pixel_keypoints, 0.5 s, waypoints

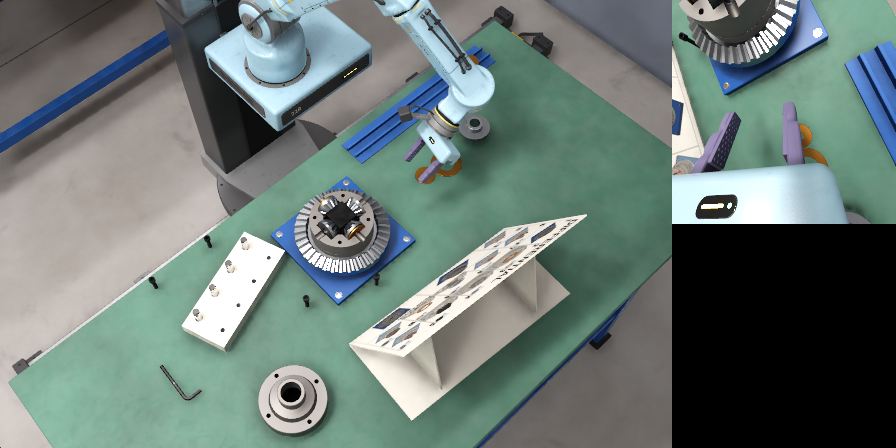R 159 -140 1629, -58 67 47, -44 -74 52, 52. Base. Camera 1453, -4 -49 -87

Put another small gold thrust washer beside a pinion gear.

R617326542595409531570376527
